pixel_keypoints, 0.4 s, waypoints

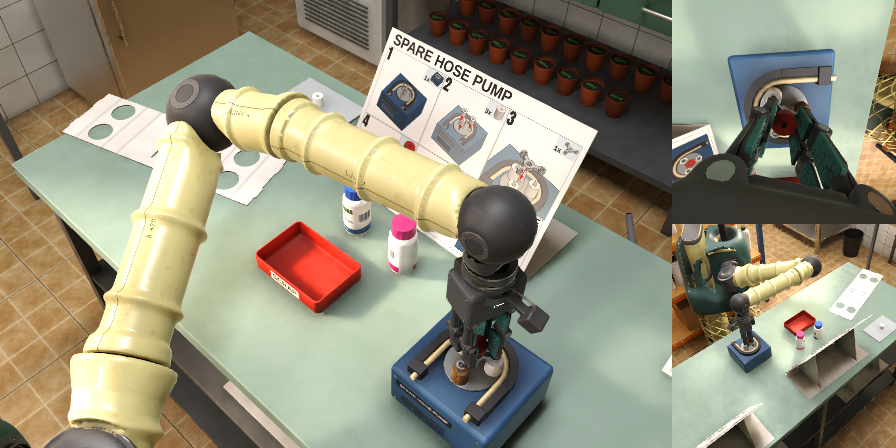R 188 157 931, 5 68 74, -91 34 -25, 26. Camera 956, -5 -67 -74

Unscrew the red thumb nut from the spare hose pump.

R648590499642655505636689493
